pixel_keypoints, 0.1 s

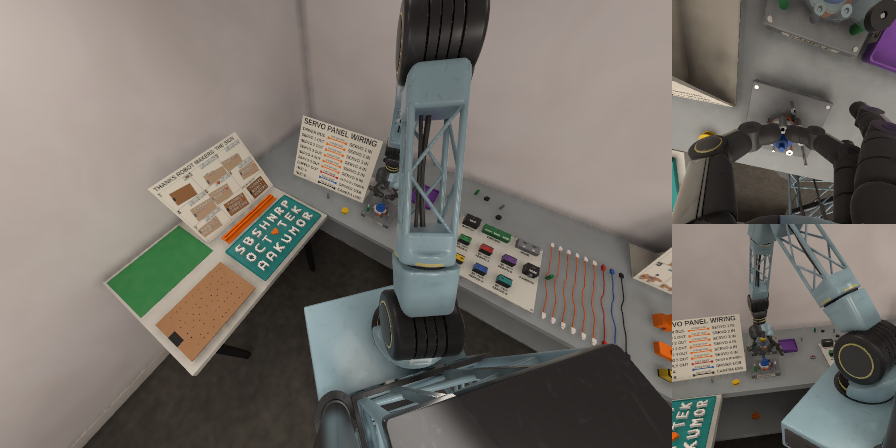R 223 -124 1036, 0 55 83, 94 29 -19, 4, tips 0 -16 158, 30 94 176, 0 11 160, -30 95 176. Base. Camera 872, 0 -56 -83

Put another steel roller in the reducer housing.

R552433502545461500547462503t500506496i500500500m500491495r500500500 B500500500
